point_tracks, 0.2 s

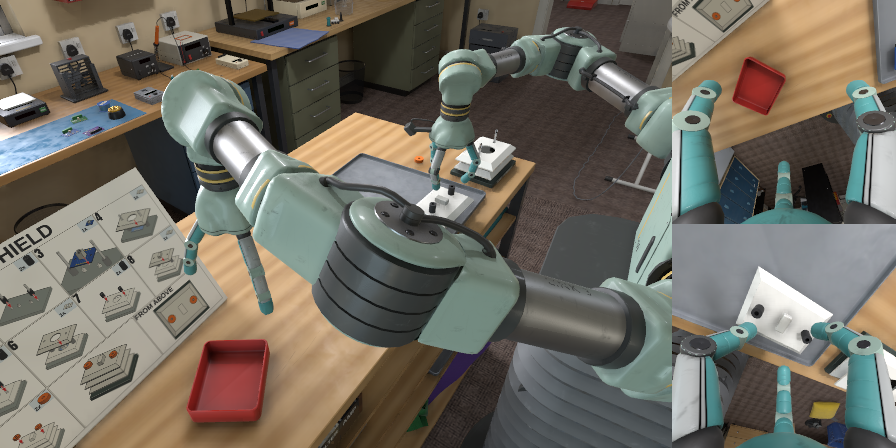R 255 -111 1017, 4 78 63, 64 -50 58, 68, tips 0 -43 147, 37 21 147, -36 20 147. L -129 61 631, 5 78 62, 54 -55 64, 142, tips 0 82 147, 71 -41 147, -71 -41 147. Base. Camera 655, -5 -78 -62
0: (451.5, 127.4, 0.941)
1: (435.5, 183.4, 0.991)
2: (454.5, 166.7, 1.042)
3: (0.000, -0.043, 0.147)
4: (0.037, 0.021, 0.147)
5: (-0.036, 0.020, 0.147)
10: (228.3, 197.2, 0.556)
11: (280.0, 233.7, 0.683)
12: (204.1, 302.9, 0.579)
13: (0.000, 0.082, 0.147)
14: (0.071, -0.041, 0.147)
15: (-0.071, -0.041, 0.147)
base: (0.000, 0.000, 0.000)

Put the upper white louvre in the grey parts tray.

0: (466.3, 106.5, 0.959)
1: (444.6, 167.3, 0.995)
2: (472.7, 143.0, 1.074)
3: (0.000, -0.070, 0.147)
4: (0.062, 0.036, 0.147)
5: (-0.061, 0.035, 0.147)
10: (228.9, 196.6, 0.557)
11: (280.4, 233.3, 0.684)
12: (204.5, 302.2, 0.579)
